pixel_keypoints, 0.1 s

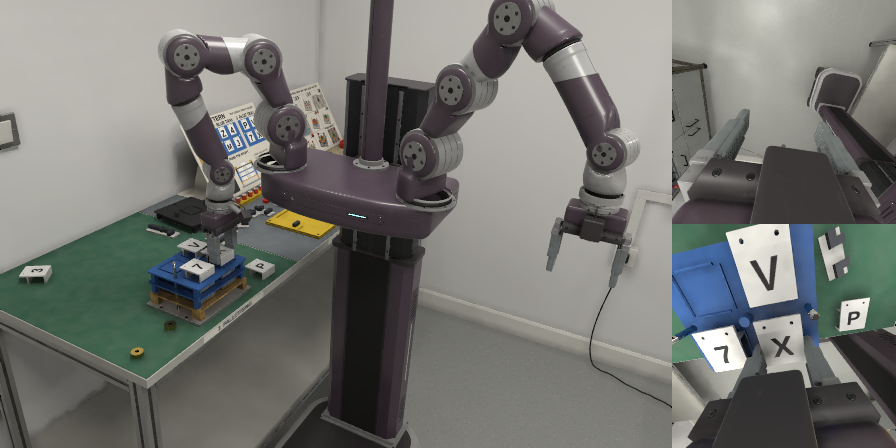R -284 74 1431, -4 90 43, 48 -36 80, 52. L 438 82 1016, -4 90 43, -88 -24 42, 94. Base. Camera 817, 4 -90 -43

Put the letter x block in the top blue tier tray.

R385479501379551504395536498 L759476500 B500500500
